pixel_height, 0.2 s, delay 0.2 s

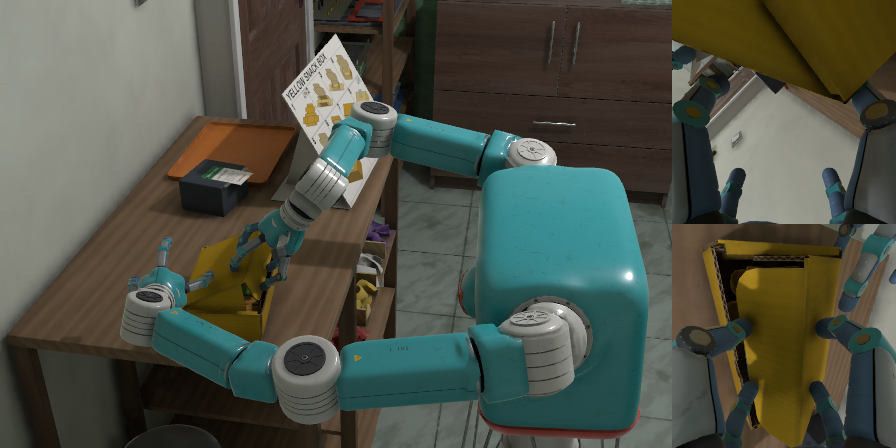R -165 847 1301, -60 80 6, -49 -43 76, 74, tips 0 -44 123, 44 0 123, 0 44 123, -45 0 123. L -305 844 1261, 0 30 95, 5 95 -30, 117, tips 0 65 123, 65 0 123, 0 -65 123, -65 0 123. Base. Camera 953, -1 51 86, 100 2 0

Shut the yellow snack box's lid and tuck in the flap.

R252272091500500501499t500501500i501500500m500500500r501500500 L171277109500500500499t500499500i500500500m500500500r500500500 B500500500
